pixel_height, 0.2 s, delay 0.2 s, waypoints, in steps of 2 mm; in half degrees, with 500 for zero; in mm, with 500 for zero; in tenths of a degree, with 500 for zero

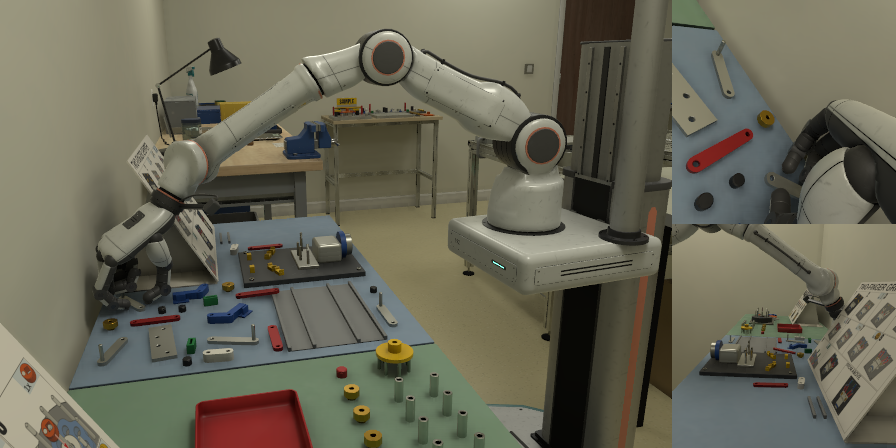R -384 442 1007, -5 100 7, -80 0 -60, 10, tips 25 45 155, 25 89 156, 9 62 106, -14 57 94, -31 56 84. Base. Camera 1264, -1 28 96, 100 2 0

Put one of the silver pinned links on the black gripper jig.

R136305411500499500491t500505500i501492500m500500500r500499500l501499500
